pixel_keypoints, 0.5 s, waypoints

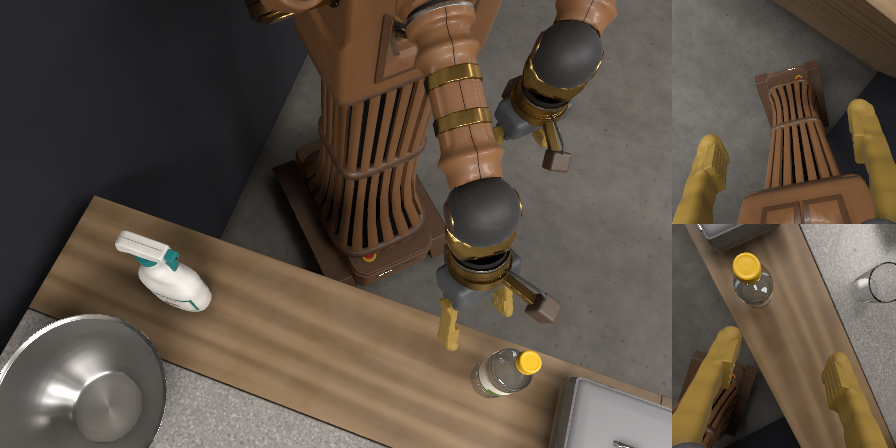R 177 121 691, 16 64 75, -86 46 -20, 70. L 252 -107 793, -1 38 93, -91 39 -17, 100. Camera 970, 1 -38 -93

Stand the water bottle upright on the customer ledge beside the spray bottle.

R696585543715646529658690533 L699318500635412500705367500
